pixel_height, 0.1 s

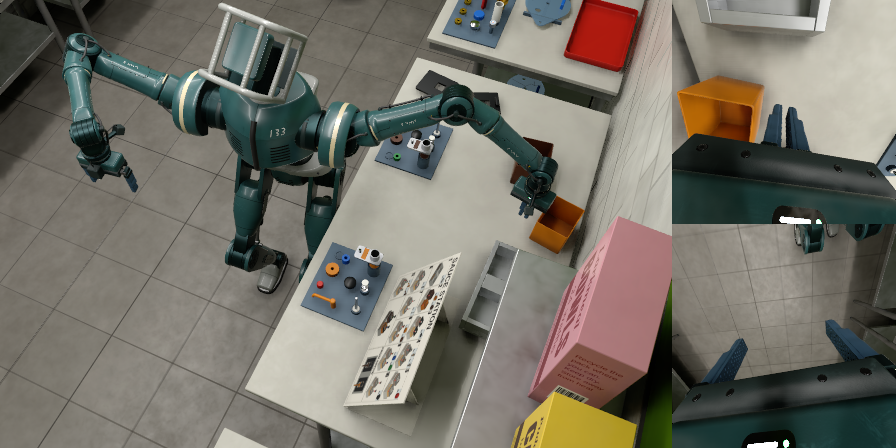R -625 1380 962, 0 100 0, 96 0 -29, 110. L 529 1563 967, 0 100 0, -80 0 60, 7. Base. Camera 1679, -1 86 51, 100 2 0

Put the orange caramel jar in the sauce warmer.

R113181299 L532209121500499500529 B500500500
